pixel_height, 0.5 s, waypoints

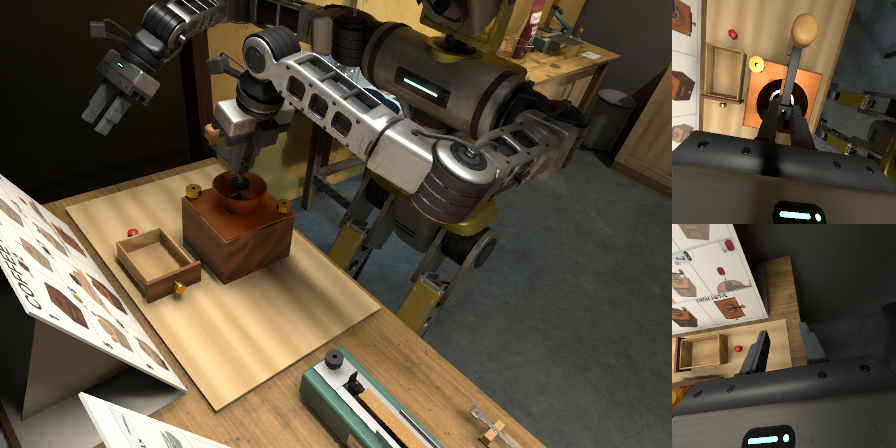R -355 477 824, -48 74 -48, -71 0 71, 42. L -82 448 708, -18 96 20, 74 0 67, 17. Base. Camera 643, 10 61 79, 99 -16 0

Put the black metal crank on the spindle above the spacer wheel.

R096120166 L240172175499500500483 B500500500
